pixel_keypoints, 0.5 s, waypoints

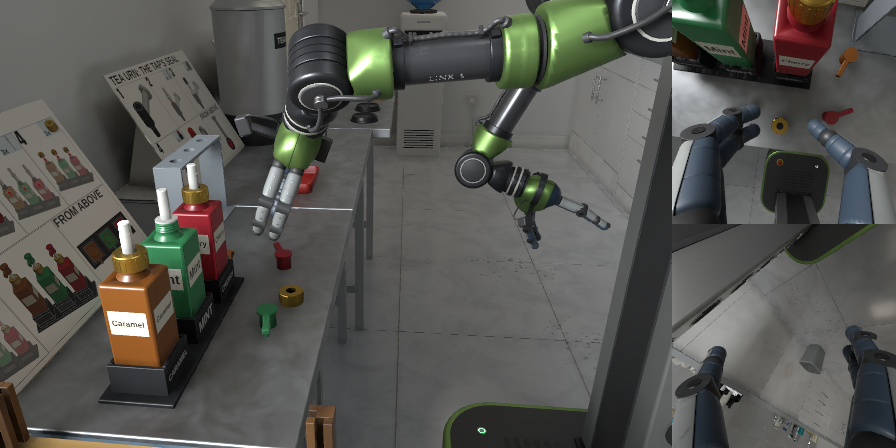R 470 16 1132, 67 64 36, -62 22 75, 126, tips 0 -75 146, 12 74 147, -12 74 147. L -88 -10 771, -34 85 40, 7 -41 91, 52, tips 0 35 145, 12 -34 147, -12 -34 146. Base. Camera 1217, -2 -91 -41

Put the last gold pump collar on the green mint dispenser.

R696452500i500500500m500500500 L448413523434521508465546537t500500500i500500500m500500500 B500500500
